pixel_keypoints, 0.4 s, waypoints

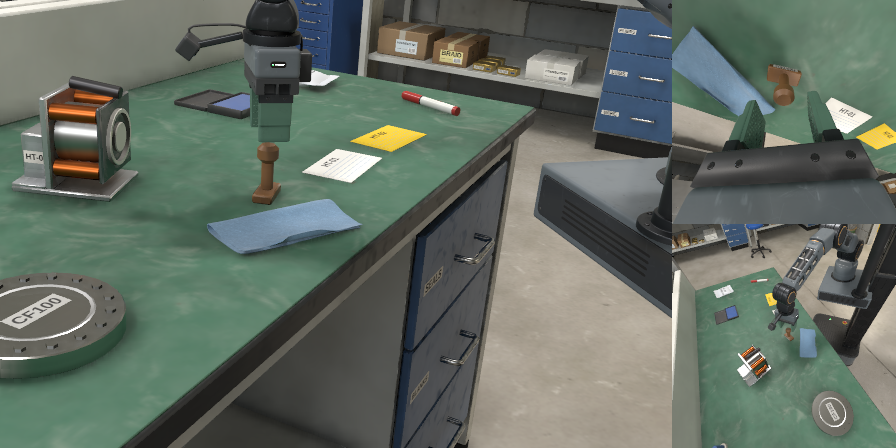R -84 -126 1009, -6 92 40, -24 -40 89, 54. Camera 387, 7 -92 -40

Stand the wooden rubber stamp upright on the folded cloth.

R434266520
